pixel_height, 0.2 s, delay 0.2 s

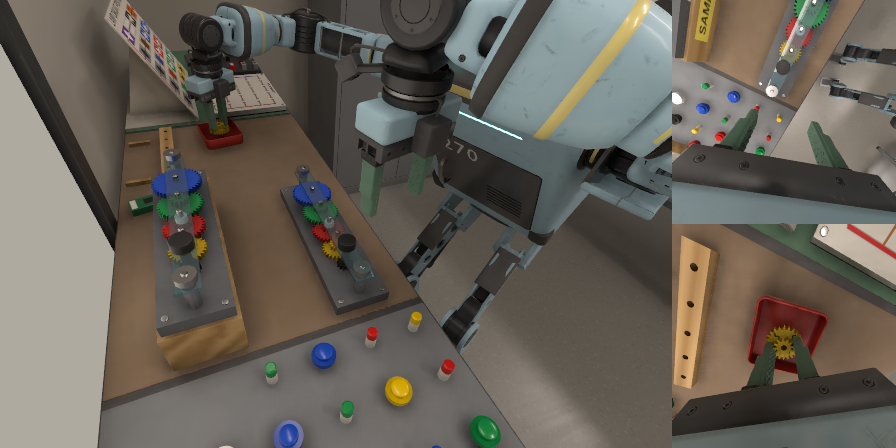R -286 410 843, 0 100 0, 51 0 86, 26. L 85 257 350, 0 100 0, 81 0 59, 70. Base. Camera 458, 3 66 75, 100 -5 0

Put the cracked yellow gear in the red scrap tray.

R219128027500500500490 L393193202500500500500
